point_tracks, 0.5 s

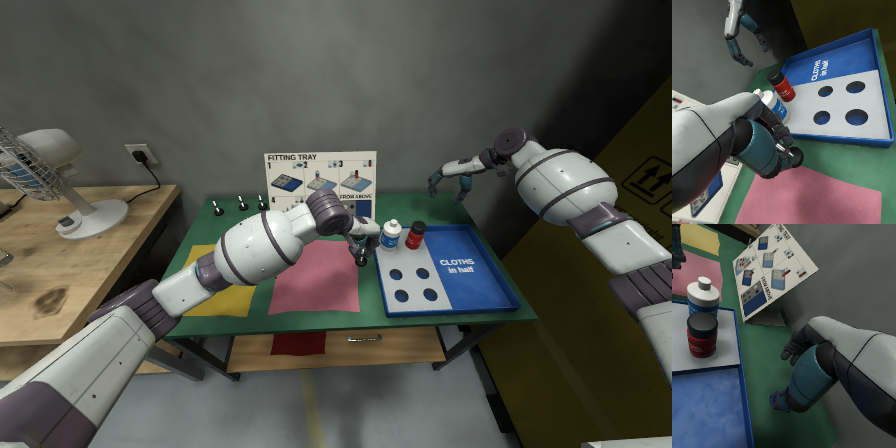R 402 -104 828, 0 70 71, -82 -41 40, 61, tips 21 17 153, 30 99 155, 6 99 155. L 83 91 704, 0 70 71, -78 44 -44, 11, tips 21 -41 152, 34 -73 154, 9 -73 154. Base. Head -3 46. Camera 680, 0 -70 -72
0: (456.6, 166.4, 0.742)
1: (455.2, 199.1, 0.812)
2: (432.9, 191.1, 0.844)
3: (0.021, 0.017, 0.153)
4: (0.030, 0.099, 0.155)
5: (0.006, 0.099, 0.155)
10: (365.1, 225.2, 0.619)
11: (357.7, 254.3, 0.697)
12: (364.9, 249.3, 0.711)
13: (0.021, -0.041, 0.152)
14: (0.034, -0.073, 0.154)
15: (0.009, -0.073, 0.154)
base: (0.000, 0.000, 0.000)
head: (-0.048, 0.800)

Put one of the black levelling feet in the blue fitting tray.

0: (456.7, 166.3, 0.742)
1: (455.2, 198.9, 0.811)
2: (433.0, 190.9, 0.844)
3: (0.022, 0.018, 0.153)
5: (0.006, 0.098, 0.155)
10: (412.0, 228.1, 0.604)
11: (400.1, 256.2, 0.685)
12: (404.5, 253.0, 0.694)
13: (0.023, -0.056, 0.148)
14: (0.033, -0.065, 0.152)
15: (0.009, -0.066, 0.151)
head: (-0.049, 0.800)
